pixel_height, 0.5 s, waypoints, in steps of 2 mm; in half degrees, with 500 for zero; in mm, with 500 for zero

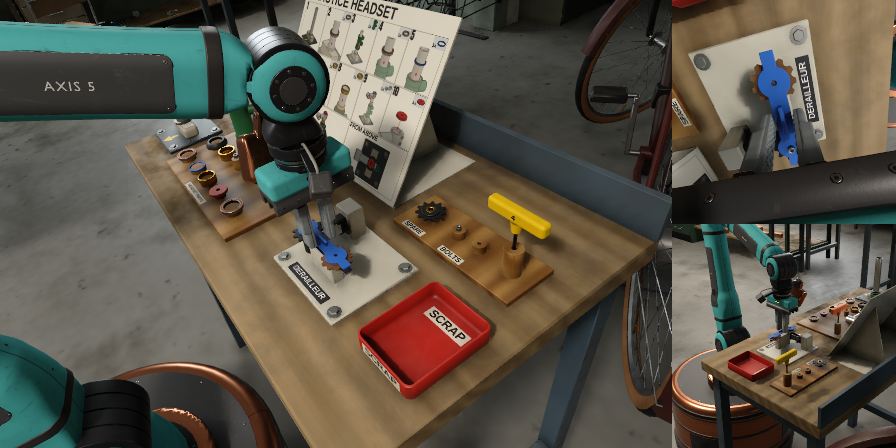R -87 408 475, 0 100 0, -84 0 -53, 20. Camera 1291, -10 64 76, 99 15 0

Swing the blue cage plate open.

R318233441500503500480
